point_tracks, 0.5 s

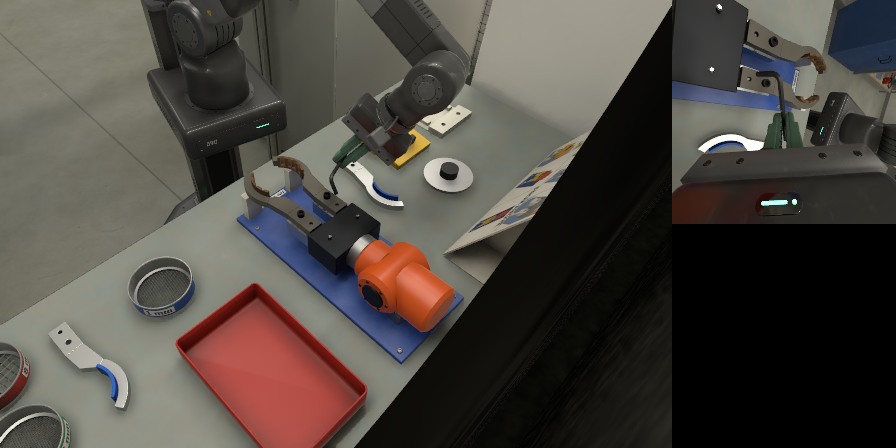R 12 -118 870, -60 41 69, -72 -65 -24, 5. Base. Camera 723, 2 -65 -76
0: (386.5, 120.5, 0.787)
1: (346.8, 162.2, 0.873)
2: (336.7, 152.6, 0.867)
base: (0.000, 0.000, 0.000)

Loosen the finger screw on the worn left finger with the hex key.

0: (392.7, 130.4, 0.811)
1: (339.9, 158.2, 0.886)
2: (332.4, 148.2, 0.873)
